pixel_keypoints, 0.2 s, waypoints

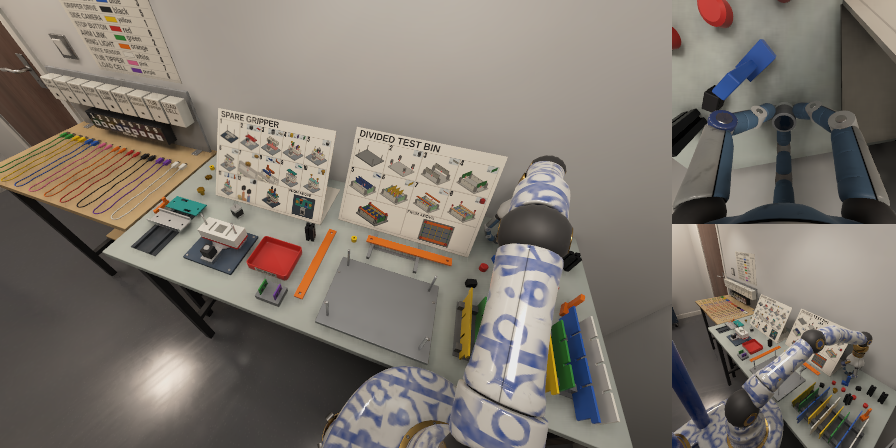R 501 42 828, 1 67 75, -38 -69 62, 24, tips 0 -20 146, 17 10 146, -17 10 146. Base. Camera 1477, 0 -67 -75

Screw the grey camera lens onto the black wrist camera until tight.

R687468459670517469663506459t500504498i494497498m507497497 B500500500
